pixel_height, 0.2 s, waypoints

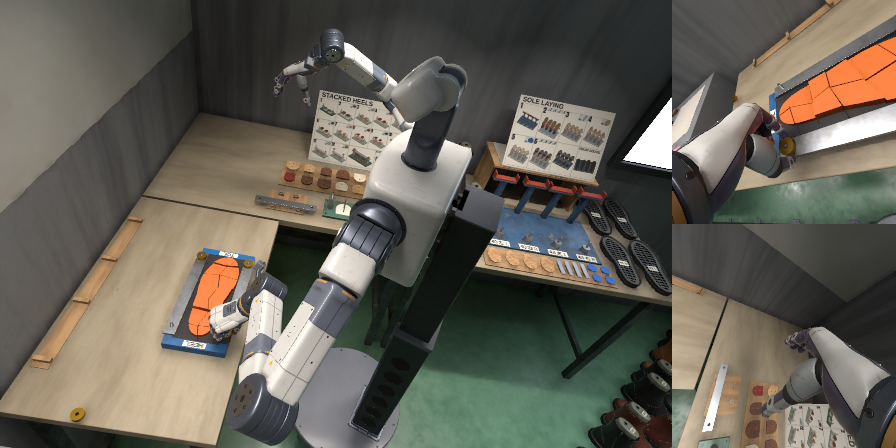R -38 634 1244, 0 100 0, -90 0 44, 96, tips 15 -12 123, 21 106 124, 4 106 125, -13 107 122, -28 104 102. L -135 1013 612, 0 100 0, 99 0 14, 16, tips 14 -25 124, 15 -68 125, 7 -45 70, -10 -42 62, -22 -41 56. Camera 1066, 11 68 73, 99 -16 0

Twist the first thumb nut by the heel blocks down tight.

R291097432 L225330053500500500484t500487498i502513498m500500499r500500500l500500499
